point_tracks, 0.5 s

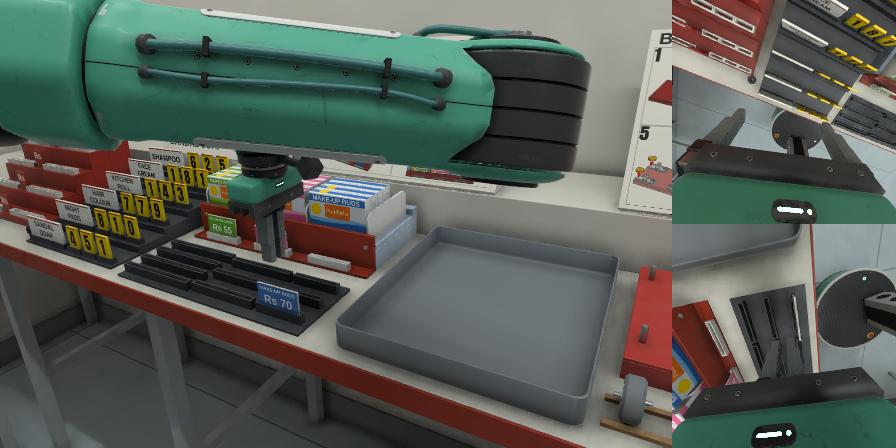R -92 39 740, 4 92 39, -53 35 -77, 9. L -577 -232 980, 5 93 37, 94 8 -32, 110. Base. Camera 1226, -5 -93 -38
0: (264.1, 171.4, 0.693)
1: (278.3, 245.9, 0.751)
2: (265.8, 253.7, 0.729)
10: (21.6, 38.6, 0.935)
11: (64.7, 104.1, 0.959)
12: (14.3, 104.0, 1.000)
base: (0.000, 0.000, 0.000)

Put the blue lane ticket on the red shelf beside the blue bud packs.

0: (265.2, 184.9, 0.664)
1: (280.6, 261.3, 0.721)
2: (267.5, 270.1, 0.698)
10: (21.7, 38.6, 0.935)
11: (64.8, 104.2, 0.959)
12: (14.3, 104.0, 1.001)
